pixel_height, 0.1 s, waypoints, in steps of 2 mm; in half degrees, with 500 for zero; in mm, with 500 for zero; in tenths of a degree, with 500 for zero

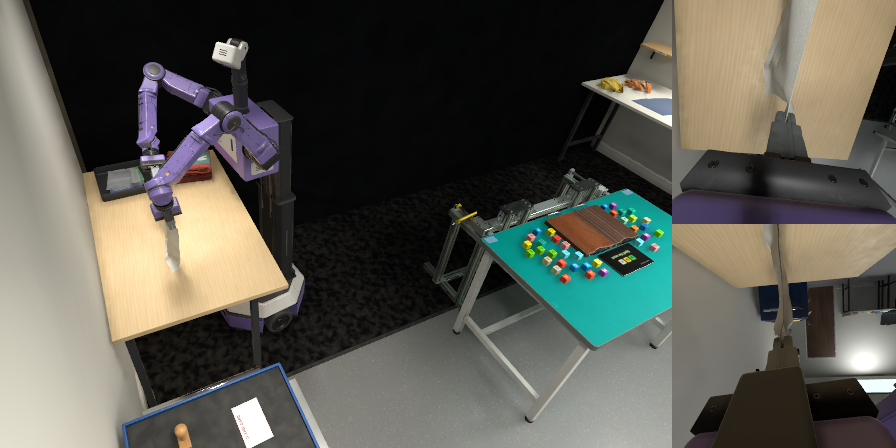R -651 1147 1529, 37 41 -83, 89 11 45, 2. L -527 1154 1278, -1 97 23, 89 -10 45, 2. Base. Camera 2219, 5 65 76, 100 -8 0

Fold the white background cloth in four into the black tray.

R173184521499500501498 L187226518505501491498 B501500500
